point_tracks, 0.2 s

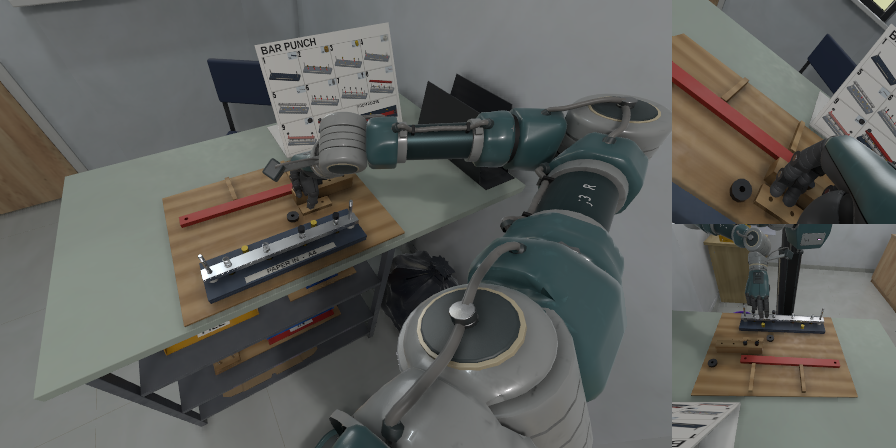R -62 -57 624, -5 64 77, -47 -69 54, 24, tips 15 27 124, 24 67 126, 7 66 125, -10 40 64, -22 39 58. Base. Camera 1348, 0 -65 -76
0: (304.1, 149.1, 0.531)
1: (310.1, 203.1, 0.612)
2: (301.4, 189.6, 0.636)
3: (0.015, 0.027, 0.124)
4: (0.024, 0.067, 0.126)
5: (0.007, 0.066, 0.125)
6: (-0.010, 0.040, 0.064)
7: (-0.022, 0.039, 0.058)
base: (0.000, 0.000, 0.000)

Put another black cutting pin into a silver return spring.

0: (307.8, 135.0, 0.567)
1: (313.9, 187.8, 0.647)
2: (305.5, 175.7, 0.672)
3: (0.015, 0.028, 0.124)
6: (-0.010, 0.041, 0.066)
7: (-0.022, 0.039, 0.059)
